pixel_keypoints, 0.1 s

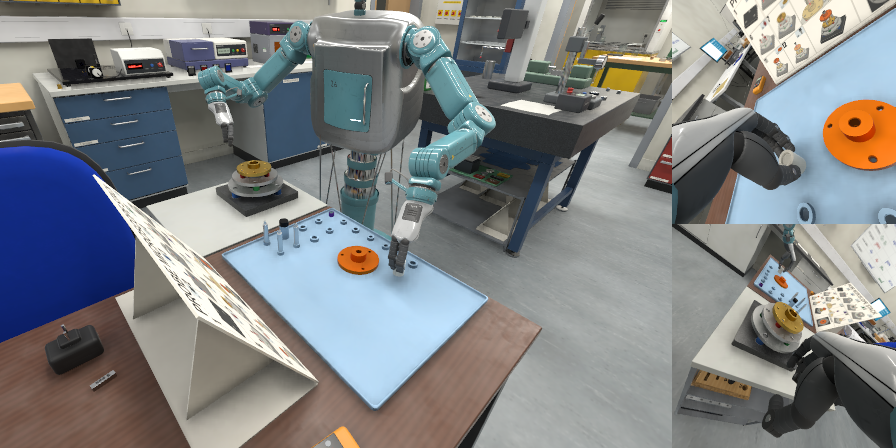R -366 -272 1160, -2 85 53, 39 50 -78, 30, tips 16 16 107, 16 78 108, 6 44 74. L 140 83 750, -3 85 53, 38 -48 79, 18, tips 15 -29 124, 24 -62 126, 6 -63 125. Base. Camera 514, 3 -85 -53

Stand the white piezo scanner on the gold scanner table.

R388327500392376503394385497t500500500i500500500m500500500 L570476488564542482561551497t502484495i499508498m500506498
